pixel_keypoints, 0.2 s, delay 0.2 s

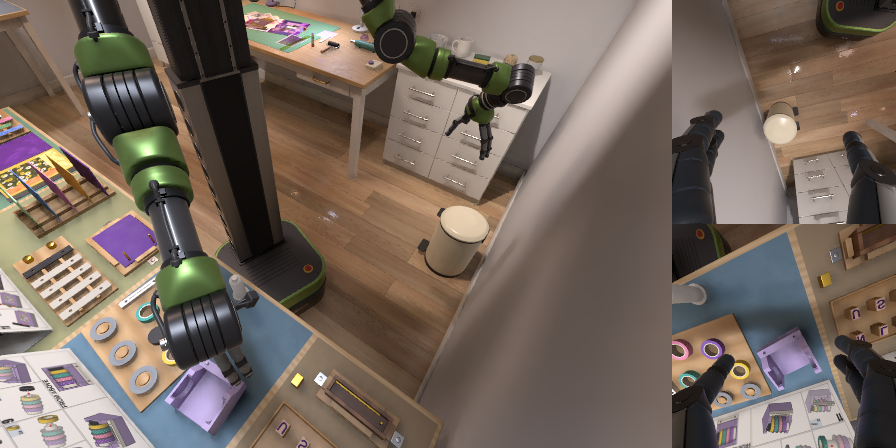R -206 229 582, -2 65 76, 61 61 -51, 110, tips 0 -64 146, 12 63 147, -12 63 147. L 428 -267 1024, -4 65 76, -59 -63 51, 126, tips 0 75 145, 12 -74 147, -12 -74 147. Base. Camera 761, 3 -65 -76

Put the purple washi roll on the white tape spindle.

R368643555378663523407710559t500518500i500482500m500482500 L642327500611362500646395500 B500500500
